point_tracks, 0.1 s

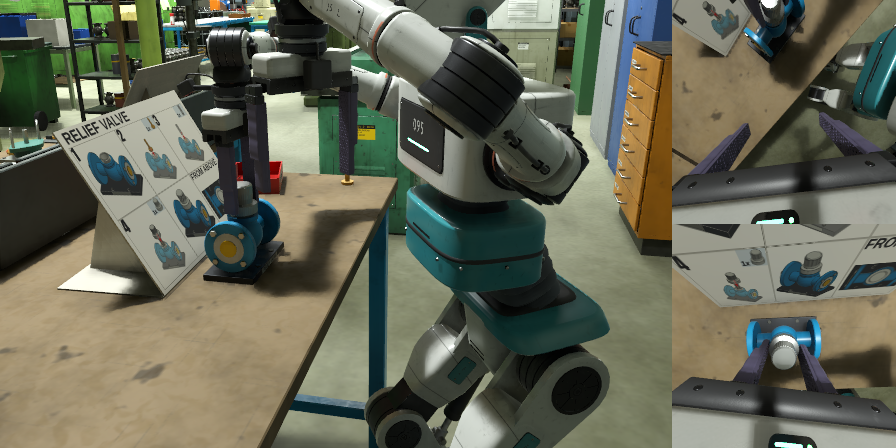R -163 -39 1111, 2 94 35, 41 -33 85, 54. L -41 -71 899, 2 94 35, 82 -21 54, 128. Base. Camera 463, -2 -94 -35
0: (235.6, 132.4, 1.069)
1: (229.0, 207.2, 1.080)
2: (251.9, 194.6, 1.143)
10: (302.8, 85.9, 0.857)
11: (348.2, 163.9, 0.938)
12: (259.2, 181.9, 0.859)
base: (0.000, 0.000, 0.000)

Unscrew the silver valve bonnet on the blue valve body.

0: (235.9, 132.6, 1.070)
1: (239.0, 206.8, 1.081)
2: (242.5, 195.2, 1.141)
10: (302.9, 85.7, 0.857)
11: (348.3, 163.7, 0.938)
12: (259.3, 181.7, 0.859)
